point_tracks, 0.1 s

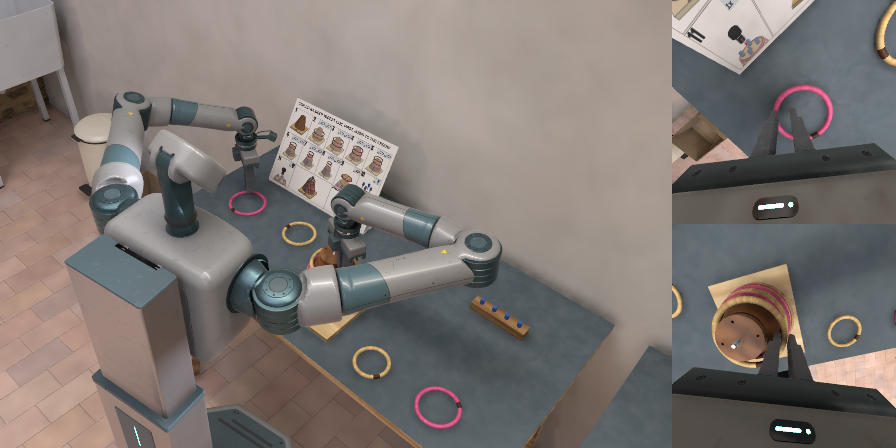R 21 140 1731, -4 74 67, 43 62 -66, 14. L -289 -125 2167, -4 74 67, 32 64 -70, 22. Base. Camera 1410, 4 -74 -67
0: (345.2, 243.1, 1.650)
1: (340.3, 271.5, 1.742)
2: (345.7, 279.9, 1.719)
10: (246.5, 156.5, 2.087)
11: (249.8, 189.4, 2.153)
12: (247.0, 181.8, 2.182)
base: (0.000, 0.000, 0.000)

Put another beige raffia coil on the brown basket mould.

0: (345.3, 243.1, 1.650)
1: (339.2, 269.8, 1.746)
2: (346.9, 281.6, 1.715)
10: (243.5, 153.9, 2.093)
11: (246.8, 186.8, 2.159)
12: (244.3, 179.3, 2.188)
